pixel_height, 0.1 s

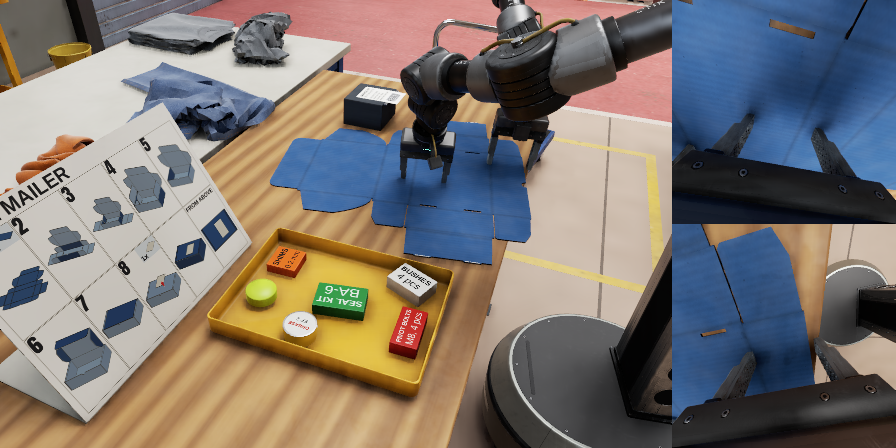R 411 621 1077, -5 100 1, 98 5 -19, 81. L 199 617 1011, 6 95 31, -98 0 20, 80. Base. Camera 635, 0 60 80, 100 0 0

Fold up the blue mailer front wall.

R503161012500500501499 L423176011500500500501 B500500500
